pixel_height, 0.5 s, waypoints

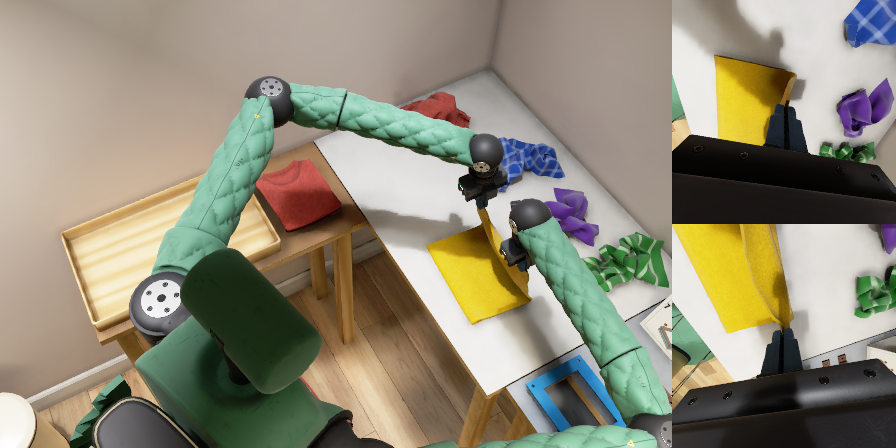R 394 1456 892, 12 99 6, 92 -13 38, 3. L 317 1456 1077, 11 99 5, 92 -12 38, 3. Base. Camera 1620, -3 82 57, 100 4 0

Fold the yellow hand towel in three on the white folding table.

R504276137509500477499 L463214136510500476497 B500500500
